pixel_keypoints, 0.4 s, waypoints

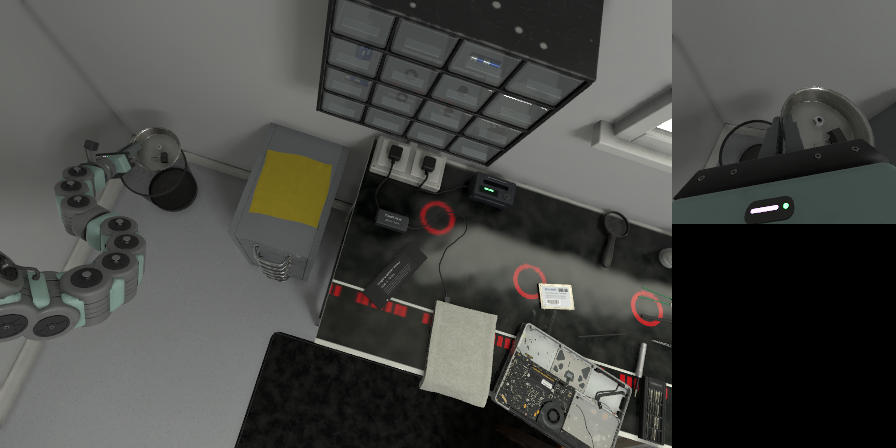R -645 -249 1169, 15 -58 80, 98 -3 -20, 7. Base. Camera 1719, 12 -26 -96

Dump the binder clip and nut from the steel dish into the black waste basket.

R272407559281379545287380553 B500500500
